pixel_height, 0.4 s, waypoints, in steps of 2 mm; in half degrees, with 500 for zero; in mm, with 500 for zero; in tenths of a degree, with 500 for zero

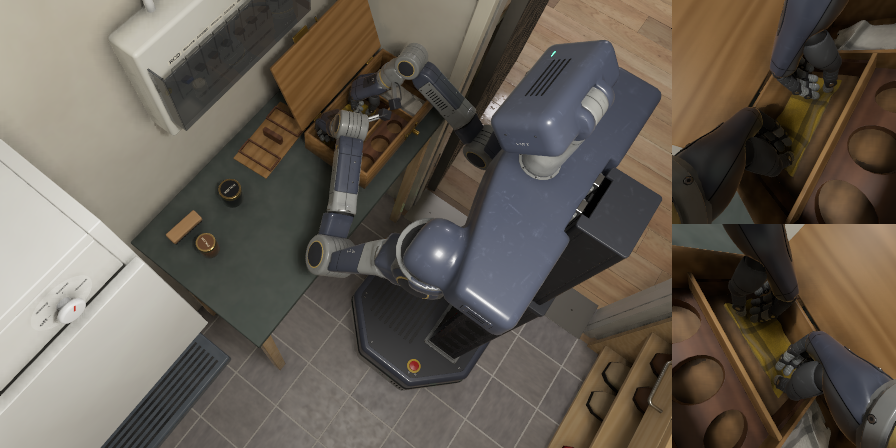R 119 1243 825, 8 100 -1, -99 8 14, 7, tips 15 37 124, 22 59 126, 4 58 126, -12 58 122, -28 60 109. L 45 1243 734, 3 100 -8, 37 -9 -92, 7, tips 15 -36 124, 21 -59 125, 4 -58 125, -12 -58 121, -27 -59 109. Base. Camera 2120, 3 93 36, 100 -3 0

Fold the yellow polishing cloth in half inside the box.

R364107446500500500499t500500500i499498499m500500499r500500500l500500500 L337135446500500500493t501490497i500506498m500504498r500505500l499504500 B500500500
